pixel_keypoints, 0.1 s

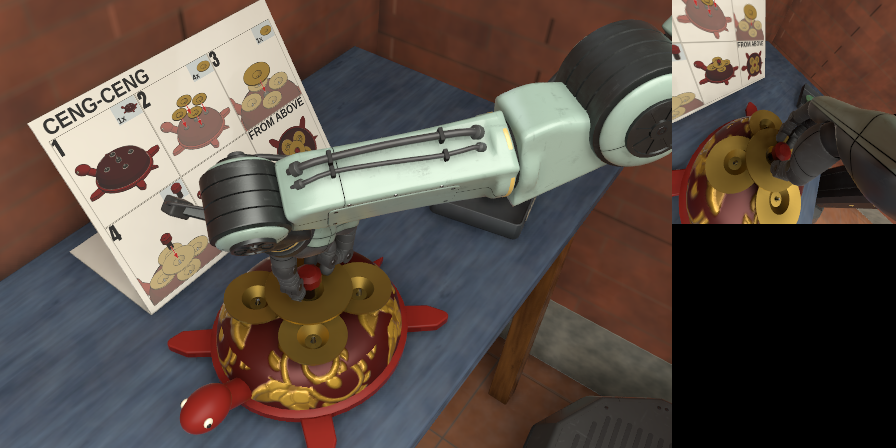R -35 62 800, 0 70 71, 49 -62 61, 32, tips 18 30 149, 31 82 149, 7 81 149, -14 51 67. Camera 741, 0 -70 -71

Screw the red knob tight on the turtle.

R468468500458599496484548504t501494500i500505501m500505501r501497508
